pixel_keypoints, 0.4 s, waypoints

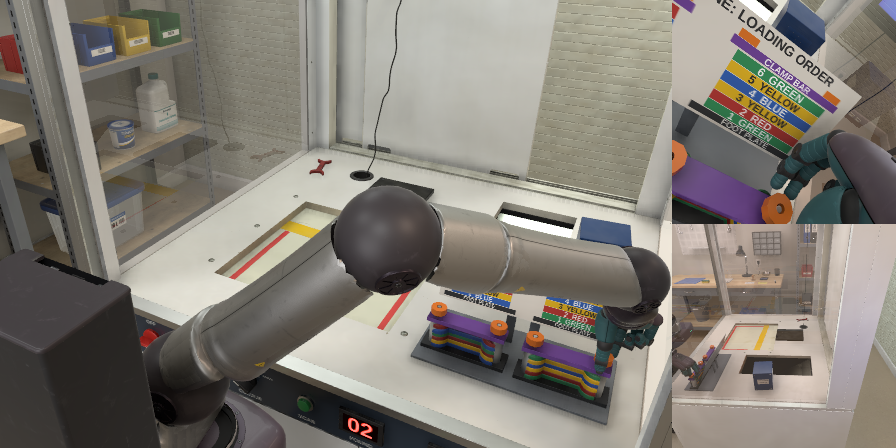R 408 200 888, -1 88 48, 58 -38 72, 31, tips 15 23 125, 24 70 125, 6 69 125, -10 40 66, -22 39 59. Base. Camera 693, 1 -87 -49

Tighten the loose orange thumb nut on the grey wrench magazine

R786598498762707501769680498t500500500i500499500m500500500r500500500l501500499 B500500500
